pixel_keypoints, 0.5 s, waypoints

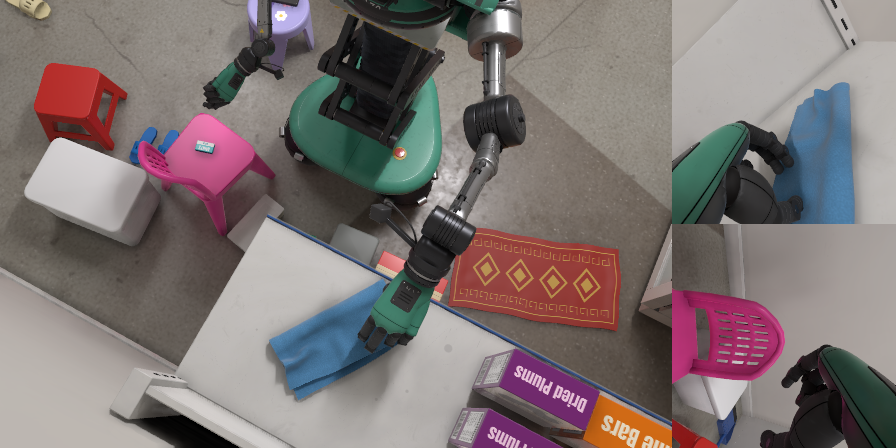R -362 -374 1779, -78 0 62, -22 94 -27, 34, tips 15 13 125, 15 80 126, 7 43 74, -10 40 66, -21 39 60. L 68 170 1028, -16 49 86, 51 -70 50, 32, tips 15 -24 124, 24 -70 126, 6 -70 125, -10 -40 66, -21 -39 60. Camera 2189, 2 -28 -96

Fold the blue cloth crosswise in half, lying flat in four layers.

R402296500376291501371319499i500501500m500500500r500500500l500500500 L522572512517598512499636510t501502502r500499500l501500499
